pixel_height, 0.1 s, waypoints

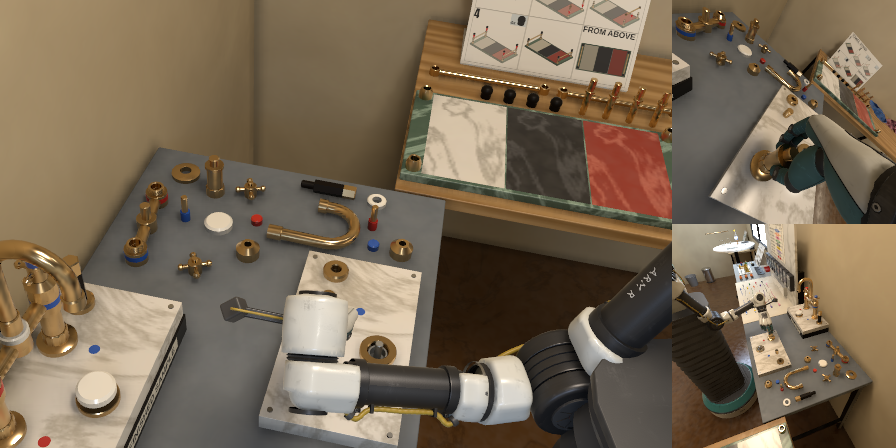R 34 839 620, 0 100 0, 18 0 98, 22, tips 17 27 124, 24 65 125, 6 65 125, -10 43 56, -22 41 51. Base. Camera 938, 6 69 73, 100 -8 0

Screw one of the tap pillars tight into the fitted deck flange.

R310352099500500500487t500499499i500500500m500500500r500500500l501499500 B500501500
